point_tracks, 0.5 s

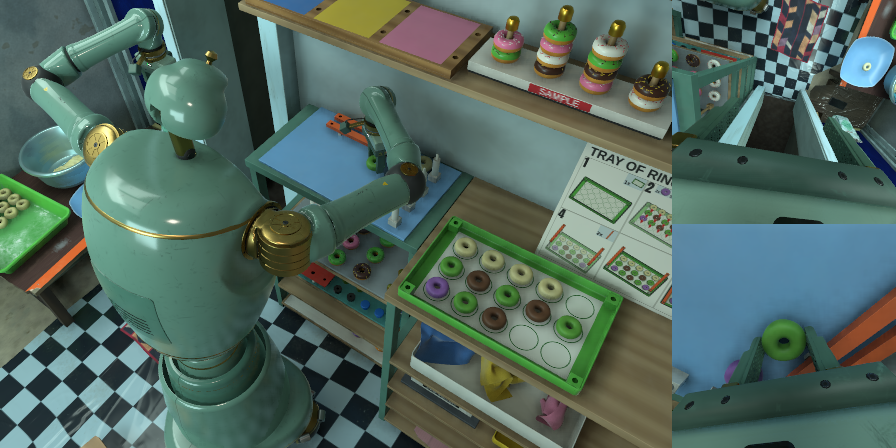R 112 -175 1541, 3 63 77, -29 -73 61, 53. L -472 -365 1535, 4 64 77, -82 -42 38, 110. Base. Camera 1105, -3 -64 -77
0: (375.9, 127.8, 1.448)
1: (379.3, 169.4, 1.519)
2: (370.5, 152.2, 1.563)
10: (153.6, 54.8, 1.443)
11: (149.9, 84.8, 1.560)
12: (182.8, 99.9, 1.510)
base: (0.000, 0.000, 0.000)

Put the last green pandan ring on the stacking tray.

0: (377.4, 119.4, 1.421)
1: (380.4, 161.4, 1.493)
2: (372.1, 145.5, 1.534)
10: (153.7, 54.8, 1.443)
11: (149.9, 84.8, 1.560)
12: (182.8, 100.0, 1.510)
